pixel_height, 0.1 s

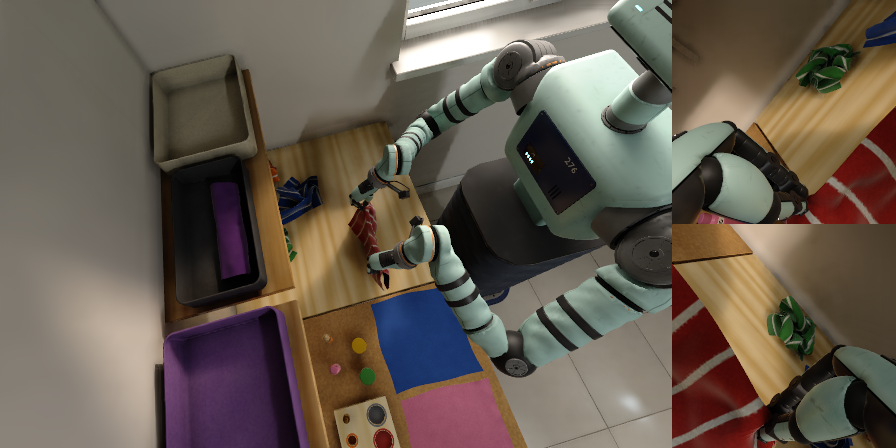R 23 821 413, 1 100 0, -96 1 -28, 0, tips 12 30 106, 18 42 105, 4 42 107. L 60 783 210, 0 100 0, 99 0 15, 0, tips 12 -33 105, 18 -38 104, 3 -41 105. Base. Camera 955, -6 92 40, 100 7 0

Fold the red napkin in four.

R357200153500500501500t502517494i499492497m500493496 L377267172t502488496i499505498m501505498 B500500500
